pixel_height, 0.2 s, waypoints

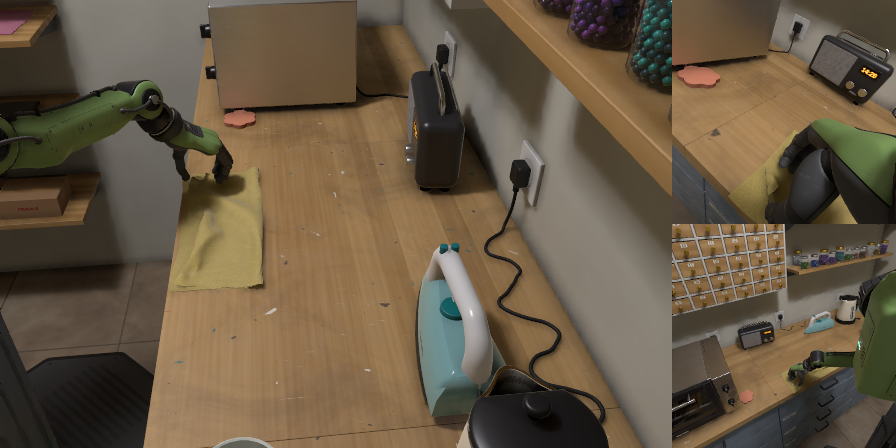R -271 664 1074, -12 98 16, 93 5 35, 45, tips 15 18 124, 21 77 125, 4 78 125, -12 77 122. Camera 692, 0 59 80, 100 0 0

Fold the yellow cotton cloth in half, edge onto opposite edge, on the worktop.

R197169026500486494492t500503500i500496500m500496500r500496500
